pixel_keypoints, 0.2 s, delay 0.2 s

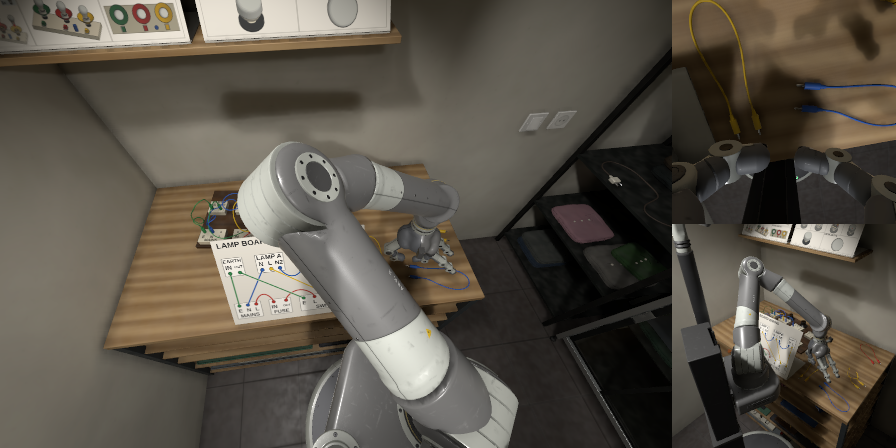R 225 110 826, 1 59 81, 99 9 -8, 21, tips 0 -25 158, 30 125 156, 0 20 160, -30 124 157. Base. Head 16 55. Camera 876, 0 -57 -82

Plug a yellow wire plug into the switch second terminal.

R559539573547566561558569560t500502498i500497502m500496498r500499501 B500500500 E500500
